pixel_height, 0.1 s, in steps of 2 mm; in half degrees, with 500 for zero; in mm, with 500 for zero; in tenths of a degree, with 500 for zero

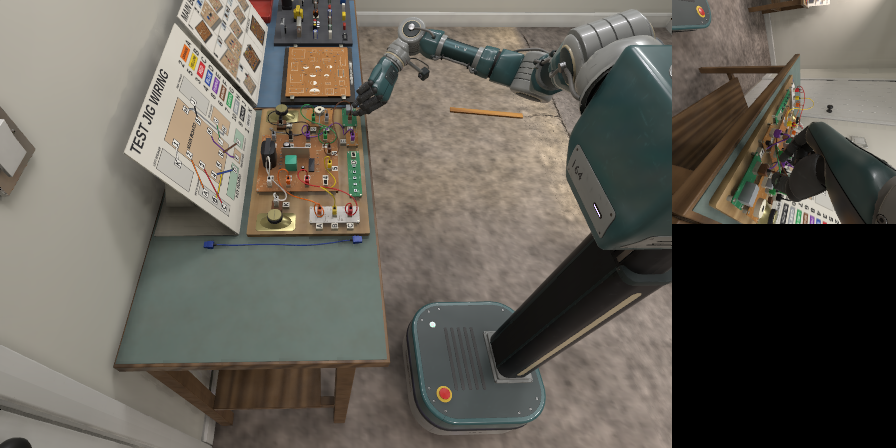R 66 699 862, -75 66 -3, 2 -3 -100, 8, tips 15 30 124, 15 63 125, 7 43 73, -10 41 65, -22 40 58. Base. Camera 1550, 1 82 57, 100 -1 0

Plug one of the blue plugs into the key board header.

R357106428500500499501t500499500i500500500m499501501r500500501l500500502 B500500500
